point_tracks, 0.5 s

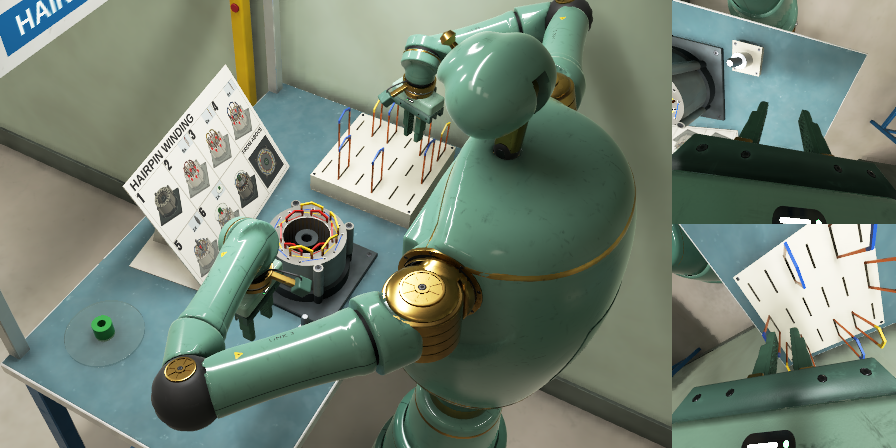R 172 -202 1729, -1 66 75, -71 -54 46, 18. L -135 169 1341, -1 67 74, -49 65 -59, 44. Base. Camera 1334, 2 -67 -74
0: (417.4, 89.1, 1.640)
1: (418.8, 136.1, 1.720)
2: (405.8, 127.8, 1.738)
10: (251.8, 278.2, 1.251)
11: (246.4, 334.7, 1.322)
12: (266.7, 308.0, 1.359)
base: (0.000, 0.000, 0.000)

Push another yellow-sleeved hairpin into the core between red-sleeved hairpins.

0: (451.1, 71.5, 1.688)
1: (452.4, 116.9, 1.771)
2: (436.9, 111.4, 1.783)
